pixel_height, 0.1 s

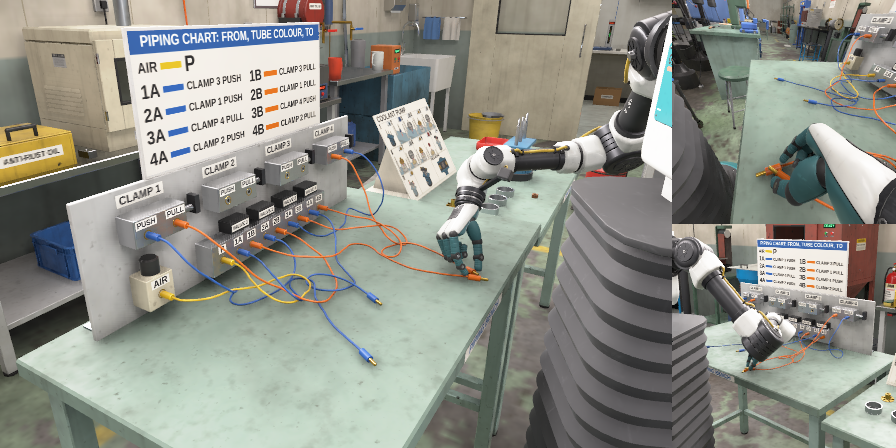R 289 504 982, 27 86 -44, -86 0 -52, 12, tips 15 28 125, 15 66 126, 7 43 74, -10 41 66, -21 39 59. Base. Camera 528, 0 38 92, 100 -1 0

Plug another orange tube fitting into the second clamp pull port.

R468265023497514499499t500500500i500500500m500500500r500500500l500500500 B500500500
